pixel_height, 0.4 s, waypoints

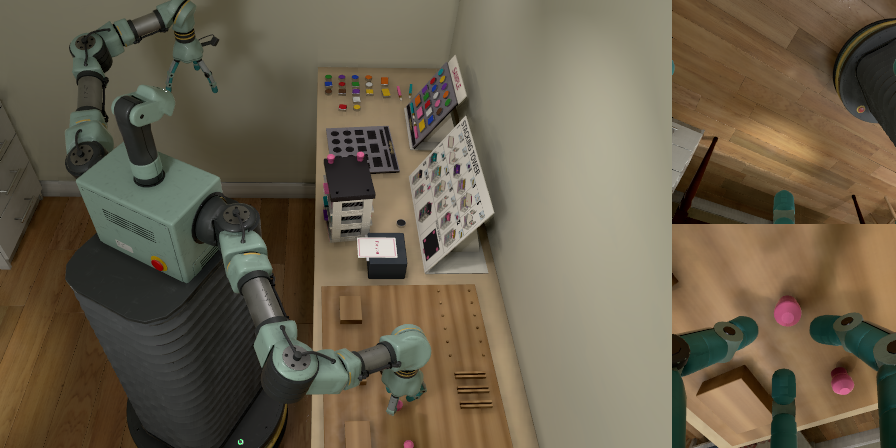R 177 1318 643, 0 100 0, 57 1 -82, 40, tips 0 -28 147, 25 14 147, -24 14 146. L -429 1083 1592, 0 100 0, 88 0 -48, 142, tips 0 82 147, 71 -41 147, -71 -41 147. Base. Camera 1391, 2 74 67, 100 -2 0

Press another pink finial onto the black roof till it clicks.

R397398068500500500501t500500499i500500500m500500500 L192080309 B500500500
